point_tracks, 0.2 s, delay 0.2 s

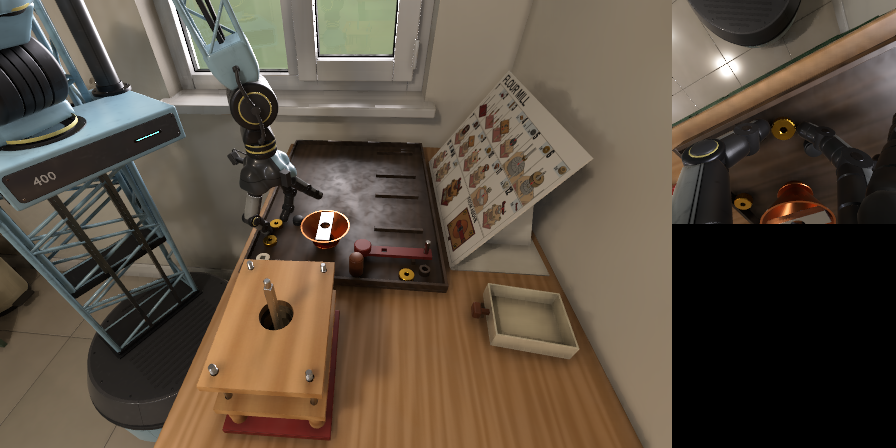R -140 -9 747, 3 75 66, 59 -55 60, 33, tips 0 -30 175, 30 125 157, 0 26 178, -30 123 159. Camera 1364, -3 -75 -66
0: (265.8, 175.3, 0.667)
1: (266.3, 225.4, 0.731)
2: (282.3, 213.1, 0.762)
3: (0.000, -0.030, 0.175)
4: (0.030, 0.125, 0.157)
5: (0.000, 0.026, 0.178)
6: (-0.030, 0.123, 0.159)

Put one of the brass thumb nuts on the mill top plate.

0: (265.9, 175.3, 0.668)
1: (269.6, 223.0, 0.737)
2: (279.4, 215.4, 0.757)
3: (0.000, -0.026, 0.176)
5: (0.000, 0.022, 0.178)
6: (-0.030, 0.125, 0.158)
